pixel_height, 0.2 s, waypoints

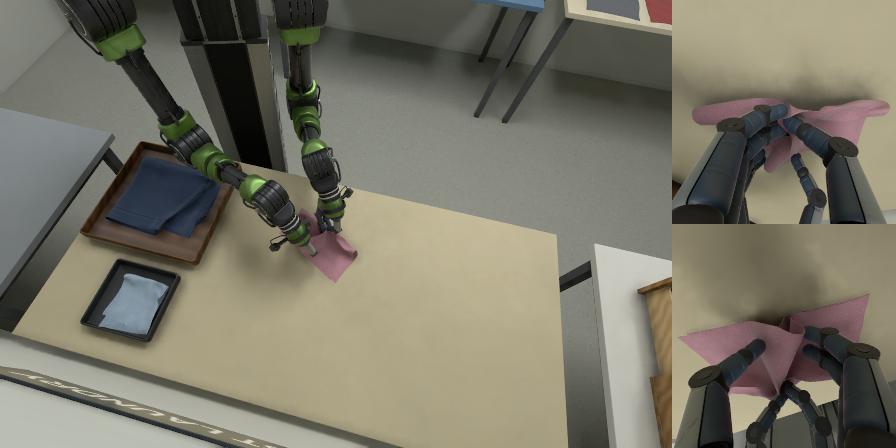R -62 976 447, 16 98 14, -64 0 77, 40, tips 0 -29 146, 12 28 147, -12 28 147. L 5 964 501, -8 99 -7, 64 0 -77, 0, tips 0 8 144, 12 -4 146, -12 -3 145. Base. Camera 1016, 3 88 47, 100 -3 0

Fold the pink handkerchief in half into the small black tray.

R306246033500500500499t500500501i500500500m500500500 L326226051t500476486i500520489m500519489 B500500500
